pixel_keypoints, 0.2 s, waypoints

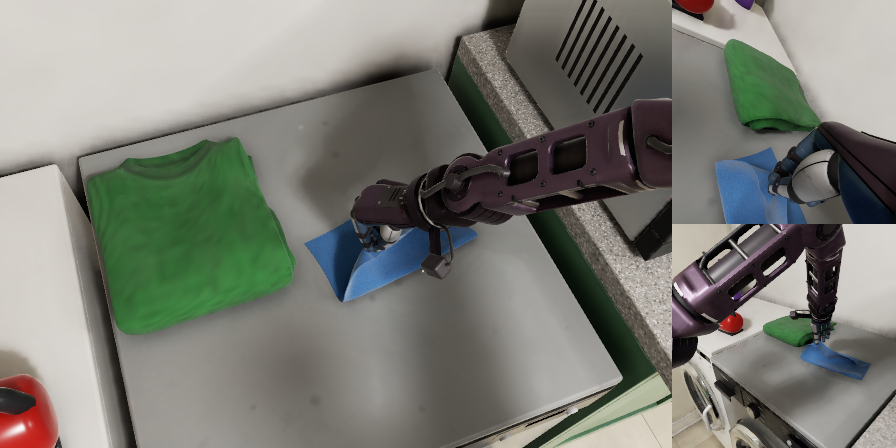R 47 24 796, -4 51 86, -88 -42 21, 0, tips 13 35 105, 18 41 105, 4 42 107, -10 38 102, -23 40 92. Camera 781, 4 -51 -86

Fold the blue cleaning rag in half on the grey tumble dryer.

R525433527525515525510510522t501515494i499494498m500494497r500501500l500500500
